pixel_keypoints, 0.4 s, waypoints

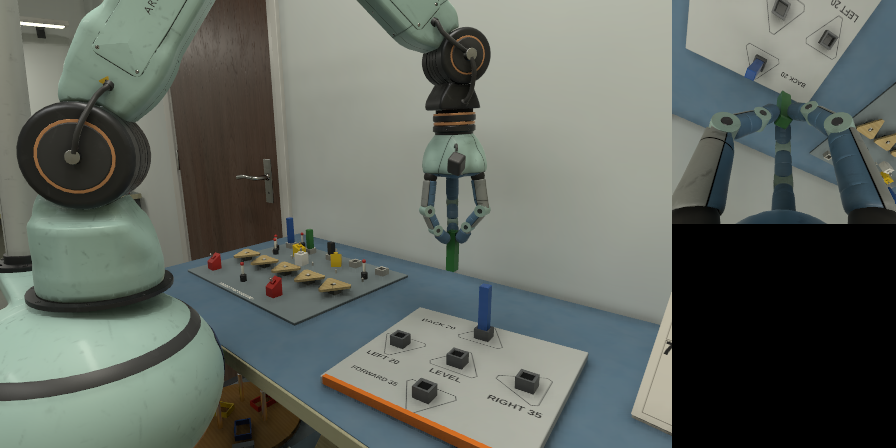R 179 13 670, 5 97 24, -74 -12 66, 11, tips 0 -14 147, 13 6 147, -12 6 148. Base. Camera 348, -4 -97 -23

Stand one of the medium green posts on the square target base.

R682421273686567285670563278t500504498i483497492m516495492
